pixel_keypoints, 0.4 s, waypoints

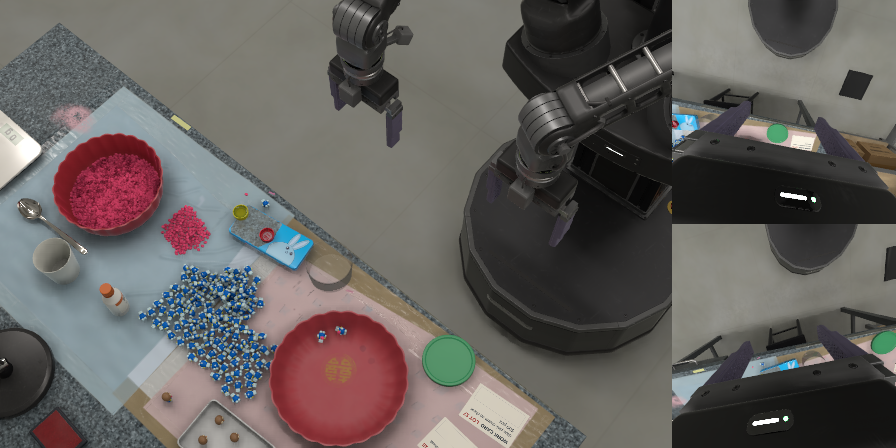R 54 -182 1525, 7 45 89, 74 58 -35, 110. L 299 -14 1379, 7 45 89, 74 58 -35, 110. Camera 1510, -7 -45 -89

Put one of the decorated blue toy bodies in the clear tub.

R525301501503340498552387503 L708437496
